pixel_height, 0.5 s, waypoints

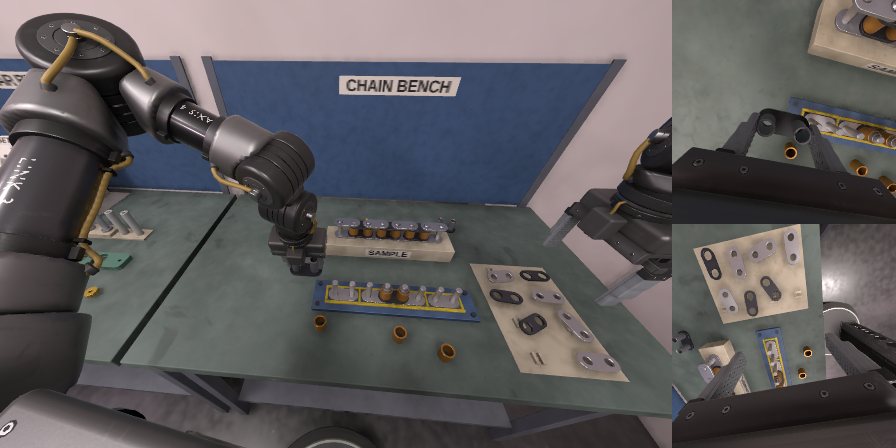R 406 302 237, 0 100 0, -3 0 -100, 110. L -74 423 345, 1 97 24, 100 0 -7, 66. Base. Camera 563, 0 66 75, 100 0 0

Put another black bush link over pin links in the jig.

R577266261500500500500 L362271127500500499490 B500500500
